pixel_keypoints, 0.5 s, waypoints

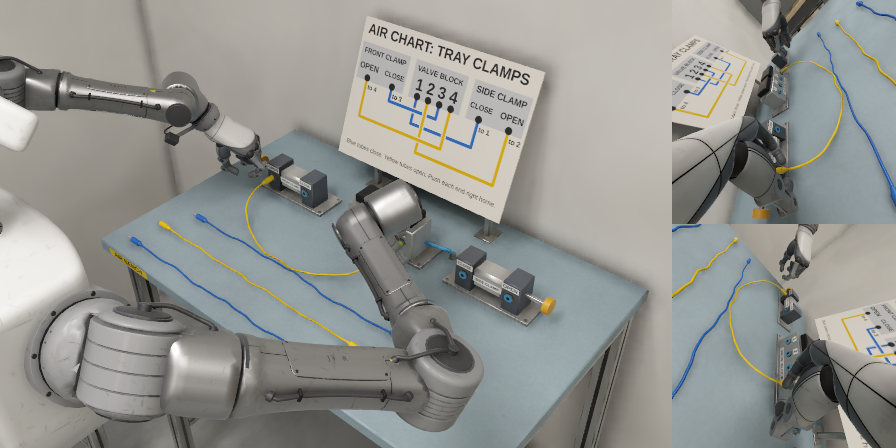R 111 55 1462, 34 66 67, -36 -57 74, 10, tips 17 32 122, 18 70 124, 7 47 80, -11 44 71. L -202 -110 1693, 8 62 78, -97 -15 21, 10, tips 17 -32 122, 18 -69 124, 7 -47 80, -11 -44 72. Base. Camera 1021, -3 -79 -61

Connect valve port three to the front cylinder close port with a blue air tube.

R537509471557594458560575462t500500500i500500500m500500499r500500500 L380384486378442484388439491t501500500i500500500m500500499r500500500
